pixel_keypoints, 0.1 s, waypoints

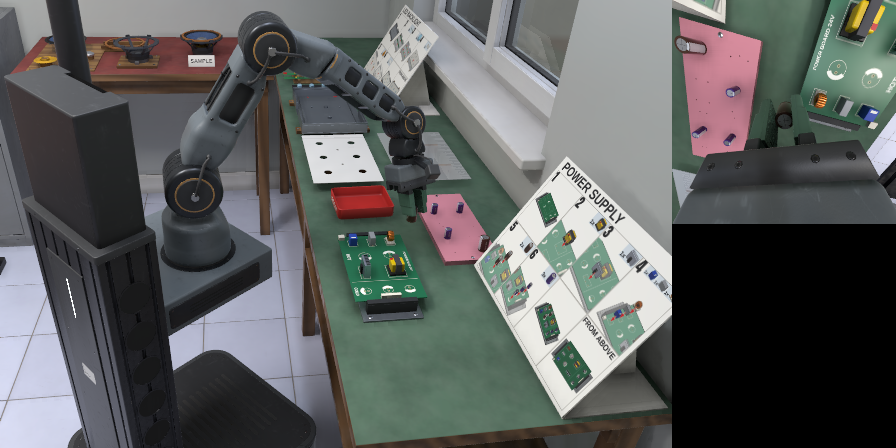R 171 -34 1346, 15 95 26, -83 27 -48, 20. Base. Camera 790, 5 -84 -53

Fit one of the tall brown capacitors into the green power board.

R556424464560508455551509466 B500500500
